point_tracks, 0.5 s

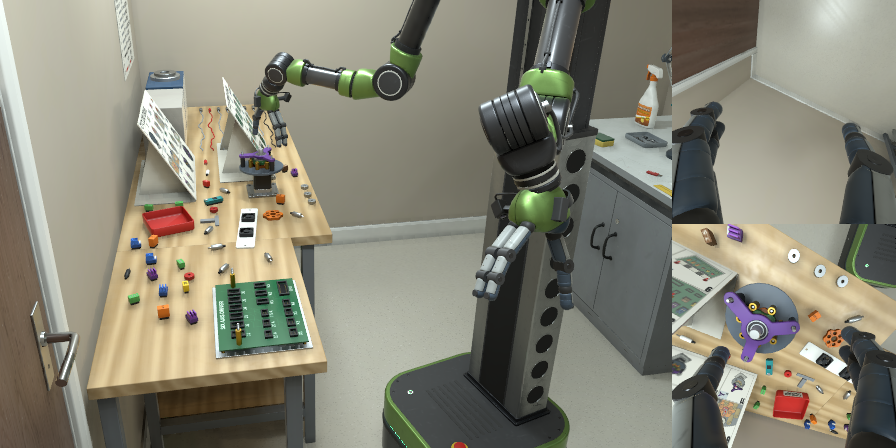R -213 -276 2071, -2 90 43, 66 34 -67, 124, tips 0 -71 146, 12 70 147, -12 70 147. L 260 95 893, -16 99 -3, 87 15 47, 126, tips 0 75 145, 12 -74 147, -12 -74 147. Base. Camera 1654, 1 -90 -43
0: (266.2, 97.5, 2.019)
1: (253.9, 129.6, 2.119)
2: (281.2, 140.9, 2.023)
3: (0.000, -0.071, 0.146)
4: (0.012, 0.070, 0.147)
5: (-0.012, 0.070, 0.147)
10: (540.1, 205.4, 0.896)
11: (565.3, 298.2, 0.927)
12: (485.8, 287.0, 0.859)
13: (0.000, 0.075, 0.145)
14: (0.012, -0.074, 0.147)
15: (-0.012, -0.074, 0.147)
base: (0.000, 0.000, 0.000)

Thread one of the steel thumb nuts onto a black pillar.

0: (276.0, 100.7, 2.006)
1: (267.2, 134.4, 2.092)
2: (286.8, 142.5, 2.025)
3: (0.000, -0.049, 0.146)
4: (0.012, 0.047, 0.147)
5: (-0.012, 0.047, 0.147)
10: (540.2, 205.4, 0.896)
11: (565.4, 298.2, 0.927)
12: (485.8, 287.0, 0.859)
